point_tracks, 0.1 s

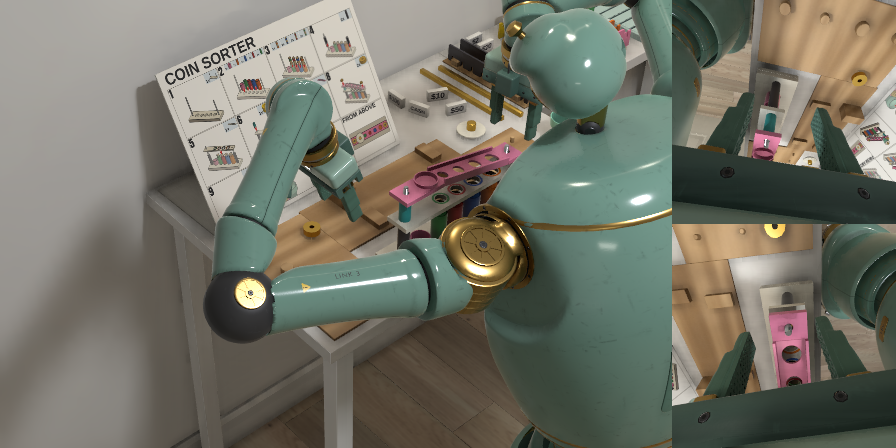R 292 -165 1844, -1 77 64, 73 44 -52, 58. L 5 -33 1639, 26 58 77, -65 -49 58, 55. Base. Camera 1241, 0 -76 -64
0: (520.6, 60.0, 1.767)
1: (493.2, 113.5, 1.864)
2: (531.8, 132.1, 1.824)
10: (316.1, 148.8, 1.546)
11: (322.2, 188.2, 1.660)
12: (355.4, 212.8, 1.617)
base: (0.000, 0.000, 0.000)

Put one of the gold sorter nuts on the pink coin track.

0: (533.3, 58.8, 1.793)
1: (508.7, 113.4, 1.886)
2: (542.0, 127.6, 1.855)
10: (316.3, 148.7, 1.546)
11: (322.3, 188.2, 1.661)
12: (355.4, 212.8, 1.617)
